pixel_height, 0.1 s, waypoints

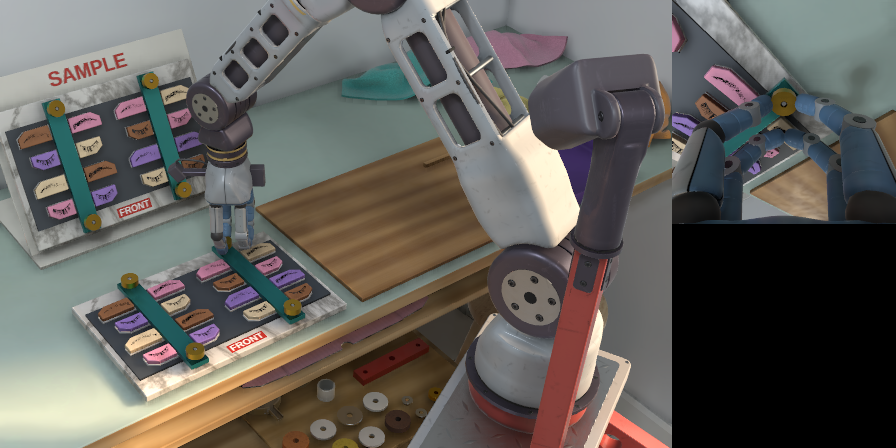R -106 1005 1331, 7 100 0, 5 0 100, 19, tips 18 -17 147, 18 18 146, -18 7 142, -18 -7 142. Base. Camera 1051, 3 59 81, 100 -5 0

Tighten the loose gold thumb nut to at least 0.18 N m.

R231241048500584500485t500511495i500485494m500498499r500501499 B500500500
